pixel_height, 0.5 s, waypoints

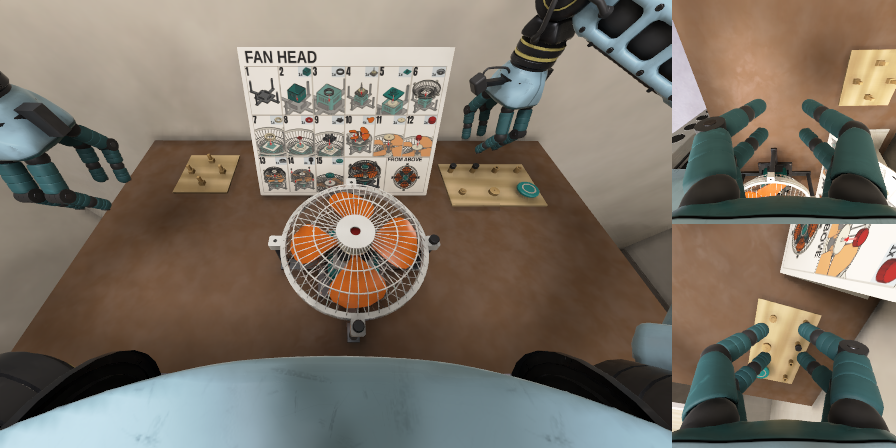R 300 293 397, -1 100 -1, -27 1 96, 30, tips 19 -23 131, 19 23 131, -19 23 131, -19 -23 131. L -349 249 222, 0 100 0, 3 0 100, 36, tips 19 26 131, 19 -26 131, -19 -26 131, -19 26 131. Base. Head 0 57. Camera 445, 0 84 54, 100 0 0

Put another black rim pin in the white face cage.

R476153066501531499501t500500500i500500500m500500500r500500500 L097187196500500500500i500500500m500500500r500500500 B500500500
